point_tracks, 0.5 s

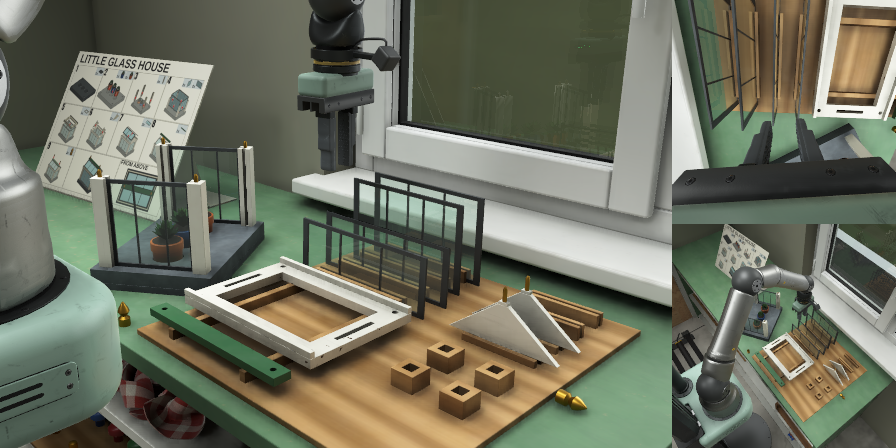R 1 -90 1049, 0 95 31, -62 25 -75, 28. Camera 1209, 0 -95 -32
0: (335.8, 70.7, 1.011)
1: (346.5, 155.0, 1.066)
2: (325.1, 161.3, 1.031)

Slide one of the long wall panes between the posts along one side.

0: (388.4, 83.9, 1.025)
1: (398.1, 166.7, 1.079)
2: (375.2, 172.7, 1.047)
